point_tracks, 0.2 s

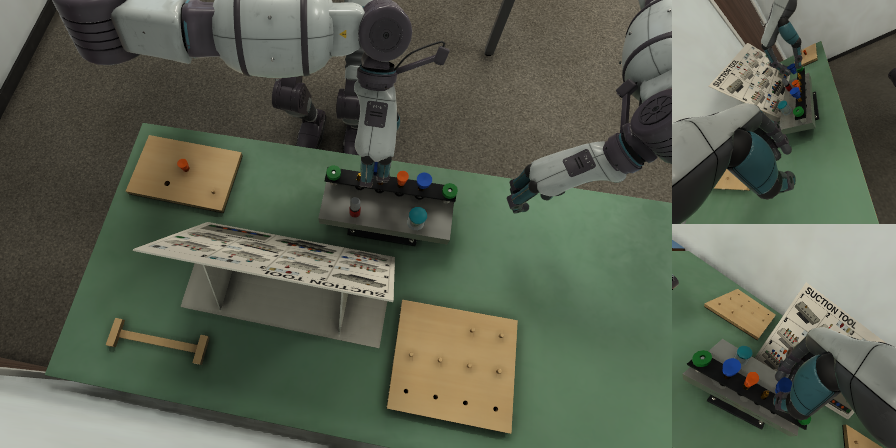R 78 -113 896, 3 36 93, -19 92 -35, 18, tips 21 38 153, 34 76 154, 9 78 154. L 373 -52 881, 4 36 93, 97 -23 5, 29, tips 21 -33 153, 33 -82 155, 9 -83 154. Base. Camera 1772, -3 -36 -93
0: (379.9, 129.4, 0.784)
1: (377.5, 154.9, 0.902)
2: (374.3, 172.6, 0.889)
3: (0.021, 0.038, 0.153)
4: (0.034, 0.076, 0.154)
5: (0.009, 0.078, 0.154)
10: (560.7, 165.0, 0.769)
11: (546.7, 192.2, 0.883)
12: (521.9, 198.3, 0.880)
13: (0.021, -0.033, 0.153)
14: (0.033, -0.082, 0.155)
15: (0.009, -0.083, 0.154)
base: (0.000, 0.000, 0.000)

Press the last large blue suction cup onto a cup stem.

0: (383.0, 131.4, 0.788)
1: (379.9, 160.1, 0.904)
2: (377.9, 170.8, 0.896)
3: (0.022, 0.051, 0.150)
4: (0.032, 0.068, 0.152)
5: (0.008, 0.072, 0.152)
10: (560.5, 164.6, 0.769)
11: (546.4, 192.0, 0.882)
12: (521.8, 198.0, 0.880)
13: (0.022, -0.033, 0.153)
